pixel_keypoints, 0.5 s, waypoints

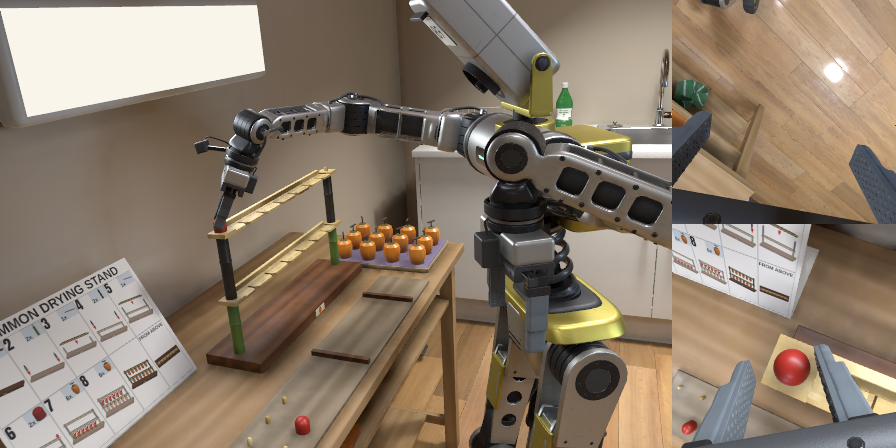R -246 -10 1253, -37 90 22, -17 -30 94, 48. L 221 116 731, 9 95 31, 10 30 -95, 110. Base. Camera 1489, -9 -95 -31

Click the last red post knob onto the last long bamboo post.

R427417468409505465406491466 L676501500 B500500500
